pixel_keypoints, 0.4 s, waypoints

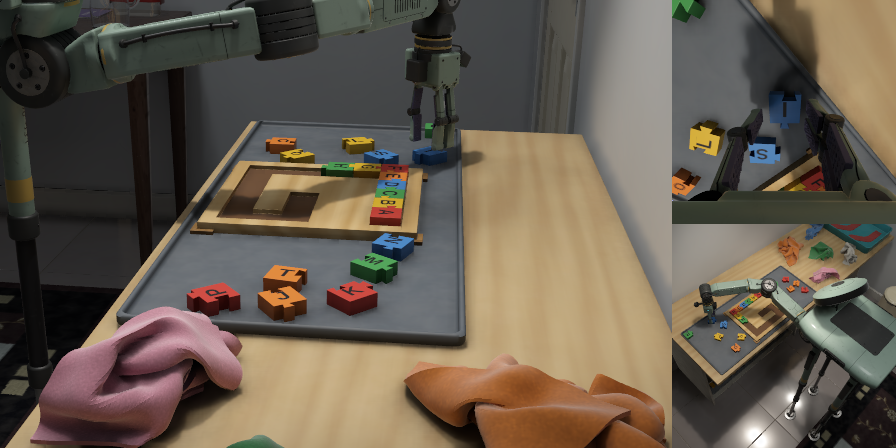R 162 -155 1800, -1 94 34, 64 27 -72, 55. Base. Camera 517, 1 -94 -34

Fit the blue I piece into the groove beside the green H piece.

R594279503577373503607387503 B500500500
